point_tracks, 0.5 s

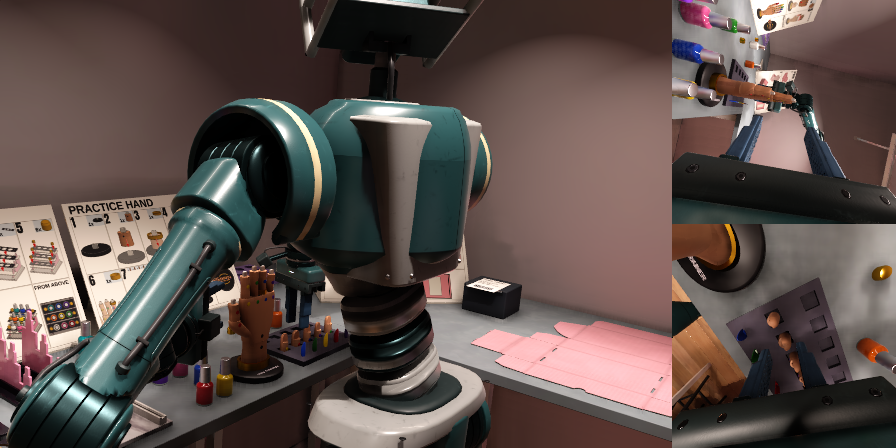R -81 201 1405, -7 98 18, -67 -18 72, 33. L -196 133 1088, 26 -16 95, 7 -98 -18, 56. Base. Camera 527, 7 -98 -18
0: (299.9, 263.2, 1.383)
1: (304.3, 322.2, 1.385)
2: (288.6, 314.9, 1.424)
10: (179.0, 327.4, 0.974)
11: (215.3, 282.3, 1.082)
12: (213.5, 327.1, 1.095)
base: (0.000, 0.000, 0.000)

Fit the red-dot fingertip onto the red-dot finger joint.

0: (299.8, 270.7, 1.388)
1: (305.2, 330.0, 1.388)
2: (287.4, 321.6, 1.431)
10: (179.1, 327.3, 0.974)
11: (215.5, 282.2, 1.082)
12: (213.6, 326.9, 1.095)
